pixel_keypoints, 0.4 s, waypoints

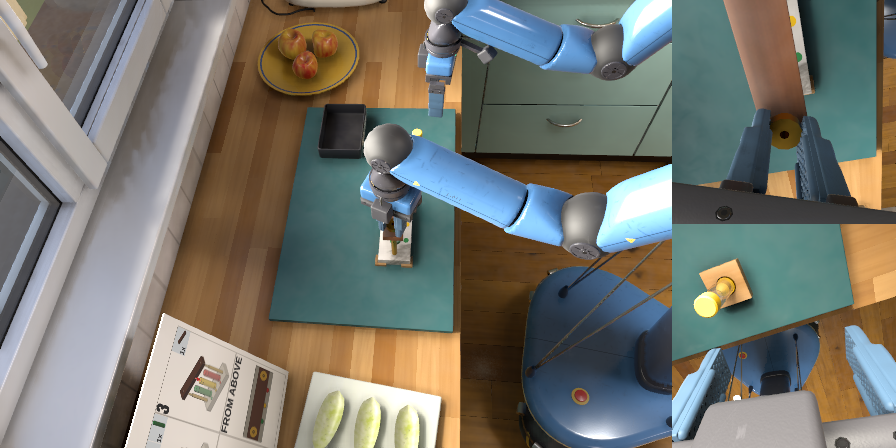R 218 -274 1206, 11 52 85, 26 -84 48, 94. L 105 2 1072, 11 52 84, 87 36 -34, 23. Camera 1066, -11 -52 -85

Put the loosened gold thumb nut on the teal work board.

R605237500 L554442499561496507550500493
